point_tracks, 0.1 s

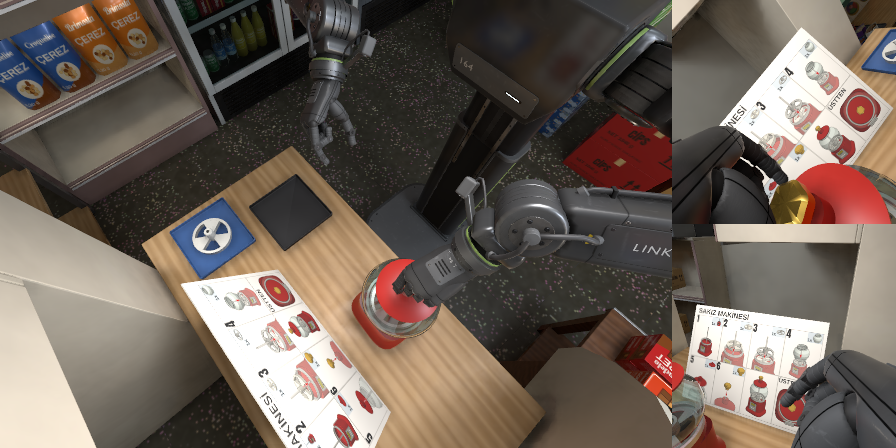R 3 -135 574, 43 75 50, -75 60 -26, 33, tips 13 8 105, 13 71 106, 5 37 63, -9 34 56, -18 33 50. L 127 92 505, 3 39 92, 90 -42 15, 29, tips 12 -11 104, 13 -68 106, 6 -36 58, -9 -34 50, -18 -33 45. Base. Camera 1667, -1 -40 -92
0: (305.4, 84.0, 0.514)
1: (347.7, 140.5, 0.581)
2: (325.6, 156.5, 0.567)
3: (0.013, 0.008, 0.105)
4: (0.013, 0.071, 0.106)
5: (0.005, 0.037, 0.063)
6: (-0.009, 0.034, 0.056)
7: (-0.018, 0.033, 0.050)
10: (434.3, 258.7, 0.395)
11: (427.7, 273.8, 0.509)
12: (401.5, 287.3, 0.501)
13: (0.012, -0.011, 0.104)
14: (0.013, -0.068, 0.106)
15: (0.006, -0.036, 0.058)
16: (-0.009, -0.034, 0.050)
17: (-0.018, -0.033, 0.045)
base: (0.000, 0.000, 0.000)

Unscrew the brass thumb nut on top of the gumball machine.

0: (304.9, 83.9, 0.514)
1: (347.4, 140.4, 0.581)
2: (325.1, 156.4, 0.567)
3: (0.013, 0.007, 0.105)
7: (-0.018, 0.033, 0.049)
10: (435.6, 259.4, 0.393)
11: (430.1, 283.6, 0.501)
12: (399.0, 279.8, 0.504)
13: (0.012, -0.010, 0.104)
14: (0.012, -0.068, 0.105)
15: (0.005, -0.036, 0.062)
16: (-0.009, -0.032, 0.053)
17: (-0.017, -0.033, 0.049)
